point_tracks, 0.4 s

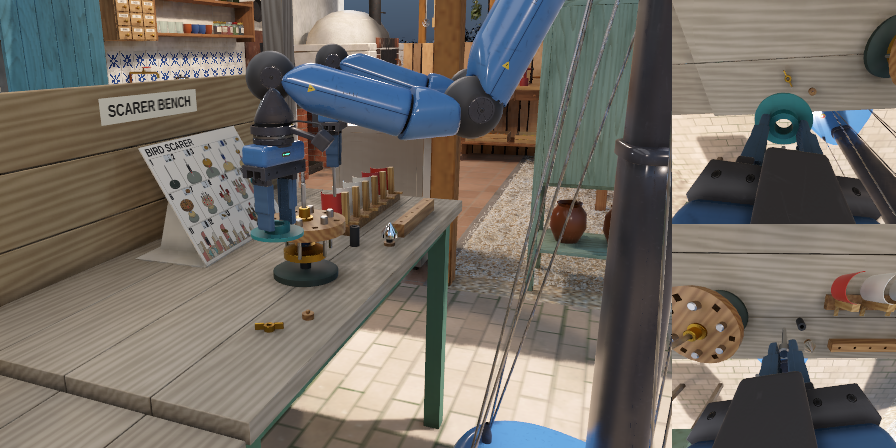R -5 -147 1411, 2 96 28, 22 -27 94, 15. L -95 -7 976, 2 96 27, 60 -23 77, 40. Base. Camera 464, -2 -96 -27
0: (332.0, 107.2, 1.377)
1: (331.4, 161.0, 1.394)
2: (334.6, 158.3, 1.427)
10: (272.7, 143.8, 0.943)
11: (288.3, 214.3, 0.999)
12: (263.1, 222.6, 0.953)
base: (0.000, 0.000, 0.000)

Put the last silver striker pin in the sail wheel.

0: (300.9, 104.4, 1.318)
1: (301.4, 160.3, 1.337)
2: (303.7, 158.2, 1.364)
10: (272.8, 143.7, 0.943)
11: (286.3, 214.8, 0.995)
12: (265.5, 221.7, 0.957)
